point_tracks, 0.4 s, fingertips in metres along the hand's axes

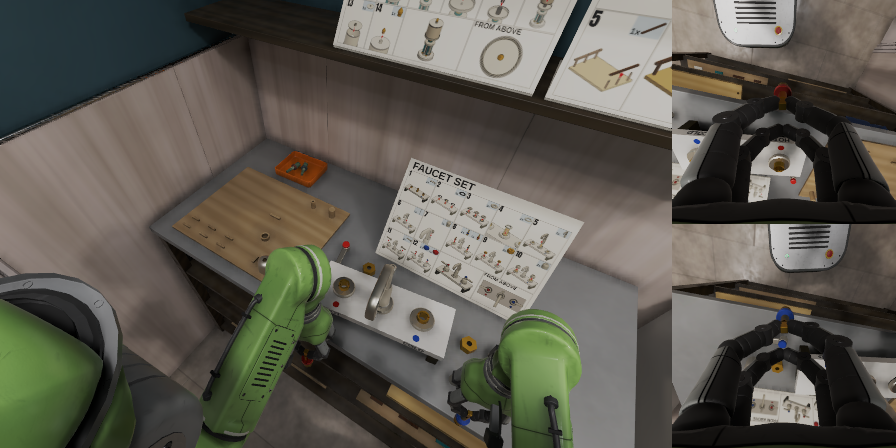R 239 315 575, 0 66 75, -94 -26 23, 2, tips 18 -8 147, 18 10 147, -18 4 145, -18 -6 145. L -54 235 645, 0 66 75, -94 -26 23, 2, tips 18 7 146, 18 -11 146, -18 -6 145, -18 4 145. Base. Head 20 49. Camera 1608, 0 -66 -75
0: (495.6, 381.5, 0.485)
1: (476.7, 404.0, 0.572)
2: (463.9, 399.2, 0.577)
3 thumb: (0.018, -0.008, 0.147)
4 index: (0.018, 0.010, 0.147)
5 middle: (-0.018, 0.004, 0.145)
6 ring: (-0.018, -0.006, 0.145)
10: (303.5, 315.1, 0.555)
11: (302.7, 340.0, 0.648)
12: (313.0, 343.9, 0.643)
13 thumb: (0.018, 0.007, 0.146)
14 index: (0.018, -0.011, 0.146)
15 middle: (-0.018, -0.006, 0.145)
16 ring: (-0.018, 0.004, 0.145)
base: (0.000, 0.000, 0.000)
head: (0.342, 0.852)

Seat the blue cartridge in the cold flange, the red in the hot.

0: (474.0, 310.7, 0.535)
1: (459.4, 341.6, 0.623)
2: (448.8, 337.7, 0.627)
3 thumb: (0.018, 0.010, 0.139)
4 index: (0.017, -0.018, 0.130)
5 middle: (-0.018, -0.018, 0.132)
6 ring: (-0.018, 0.015, 0.133)
10: (327.3, 261.2, 0.600)
11: (323.9, 292.3, 0.692)
12: (332.6, 295.5, 0.687)
13 thumb: (0.018, -0.009, 0.137)
14 index: (0.018, 0.013, 0.133)
15 middle: (-0.018, 0.016, 0.133)
16 ring: (-0.018, -0.018, 0.132)
